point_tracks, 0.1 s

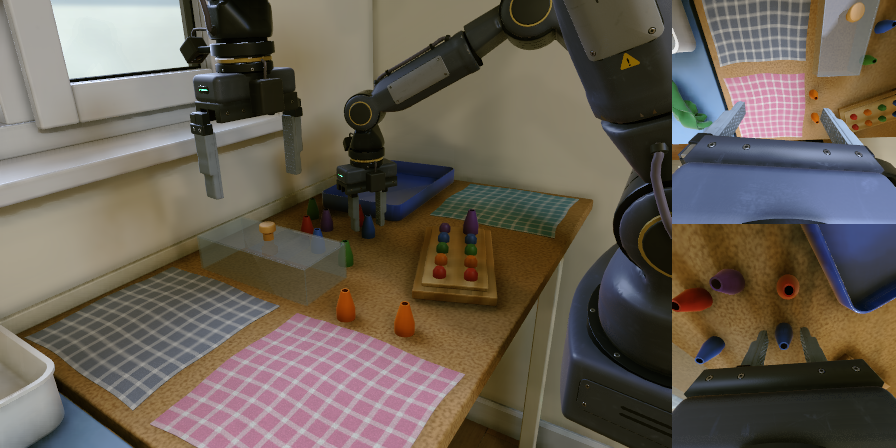R 64 -4 983, 4 93 37, 90 -19 38, 46. L -96 -59 588, 4 93 37, 68 -30 67, 110. Base. Camera 397, -4 -93 -37
0: (365.7, 163.3, 0.938)
1: (352.1, 224.2, 0.970)
2: (381.0, 217.8, 0.995)
10: (244.3, 70.8, 0.544)
11: (294.9, 162.5, 0.632)
12: (209.7, 187.6, 0.545)
base: (0.000, 0.000, 0.000)

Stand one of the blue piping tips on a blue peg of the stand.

0: (366.0, 171.7, 0.944)
1: (352.3, 231.8, 0.977)
2: (381.0, 225.4, 1.002)
10: (244.4, 70.8, 0.544)
11: (294.9, 162.5, 0.632)
12: (209.7, 187.6, 0.545)
